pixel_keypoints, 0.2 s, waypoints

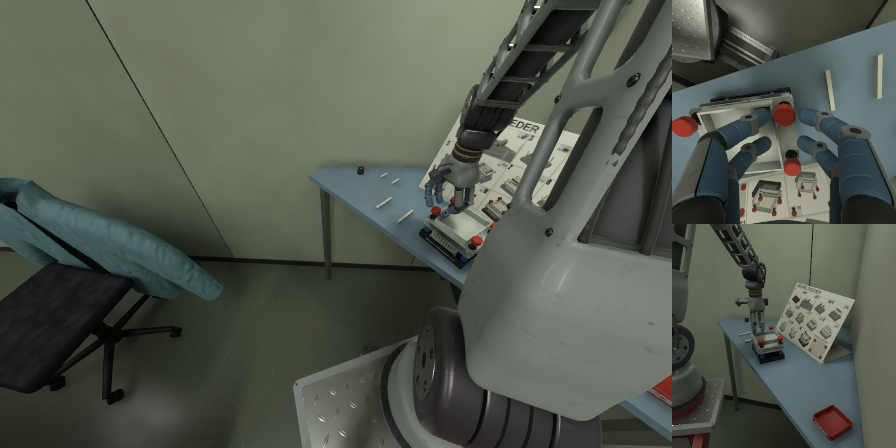R 290 -49 611, 0 69 72, -45 -65 61, 31, tips 19 -23 147, 18 24 146, -18 23 147, -18 -24 146. Base. Camera 527, 0 -69 -73

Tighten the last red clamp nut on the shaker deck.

R618413509613476515591464502t500500500i500500500m500501500r500500500 B500500500
